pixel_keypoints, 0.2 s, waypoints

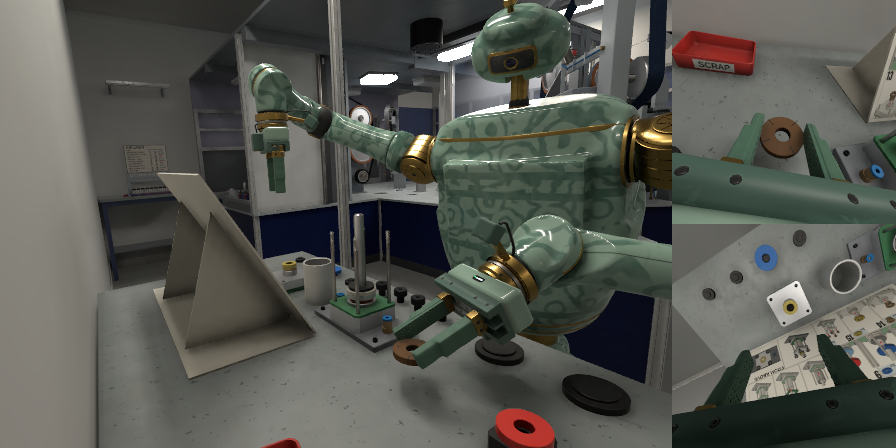R -129 -82 776, 5 99 16, 32 14 -94, 74. L 92 141 420, -85 51 -12, -24 -16 96, 46. Base. Camera 1125, -5 -98 -18

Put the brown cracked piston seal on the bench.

R436359500437442500444444500 L655646520567708509588747534 B500500500
